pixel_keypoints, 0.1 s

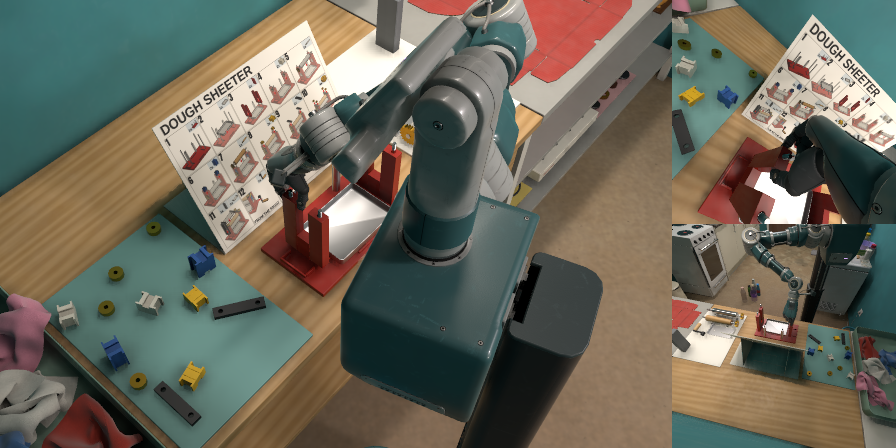R -82 -47 1357, 10 67 73, -75 -43 50, 17, tips 16 24 124, 16 67 125, 6 45 63, -10 43 56, -22 42 51. Base. Camera 1220, 0 -60 -80

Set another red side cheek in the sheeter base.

R446391502460467504452460499t504539483i505465484m500500500r500500500l500500500 B500500500
